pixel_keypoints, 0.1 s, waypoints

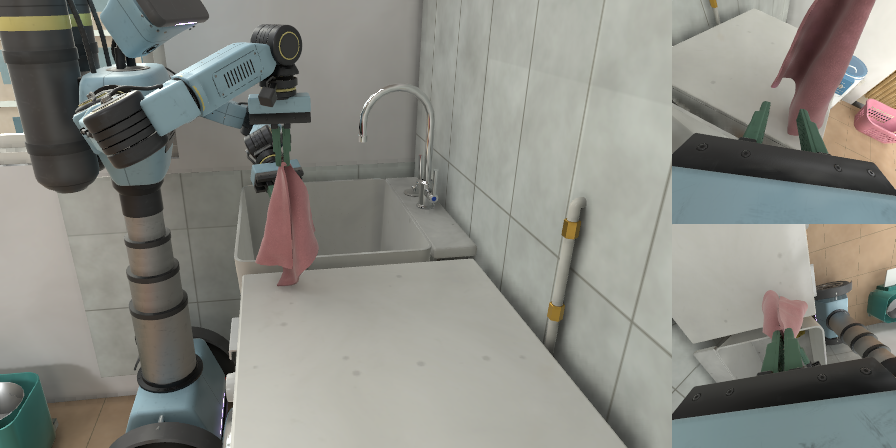R -102 -124 998, 1 92 40, -99 5 -9, 4. L -101 -38 1161, 37 77 -52, -90 18 -39, 38. Camera 1427, -1 -92 -40

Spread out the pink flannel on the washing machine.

R443308500450402500441402500 L437416501443475502464470499
